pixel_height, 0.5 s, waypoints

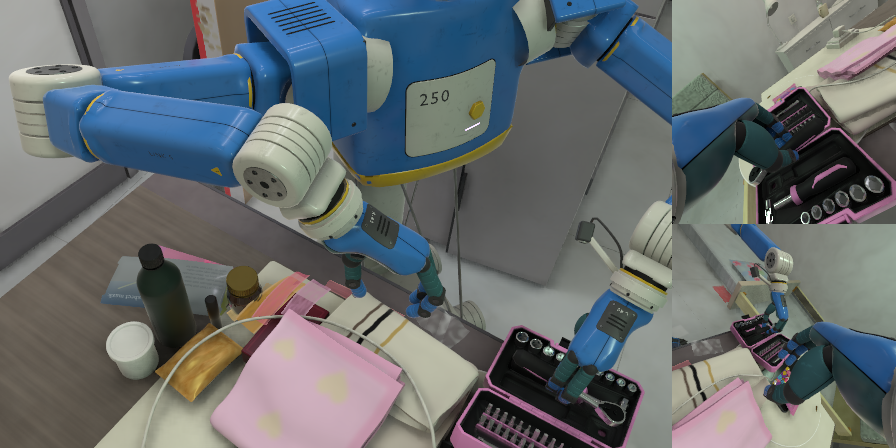R 57 590 417, 0 100 -1, 97 0 -25, 47, tips 15 16 124, 22 78 125, 4 78 125. L 288 756 403, -22 97 -6, 51 16 85, 13, tips 15 -33 124, 20 -61 125, 4 -61 126. Base. Camera 837, 0 75 66, 100 0 0

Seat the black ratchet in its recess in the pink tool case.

R386293248500500500499t500500500i500501500m500500500 L555388055501500499487t502470487i499520492m500512495 B500500500
